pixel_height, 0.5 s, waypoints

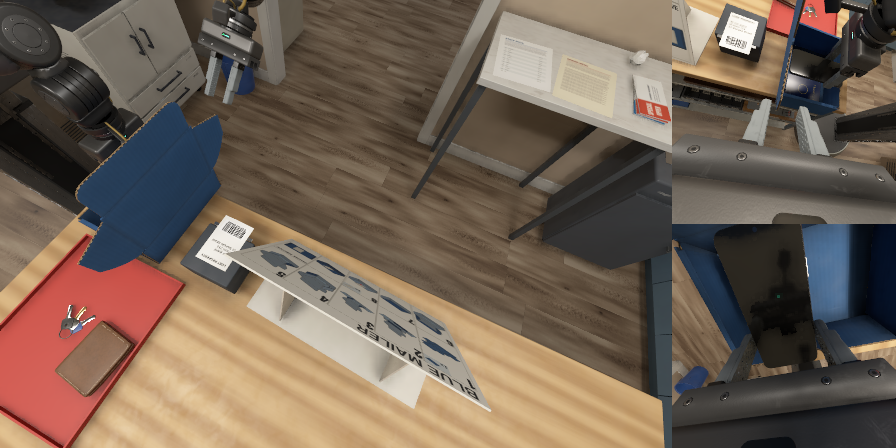R -410 558 394, 0 100 0, -43 0 -91, 73. L -218 436 501, -35 70 -61, -90 -9 42, 33. Base. Camera 677, 6 90 42, 100 -7 0

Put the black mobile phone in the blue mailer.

R147165110500500499494 L218093241 B500500500
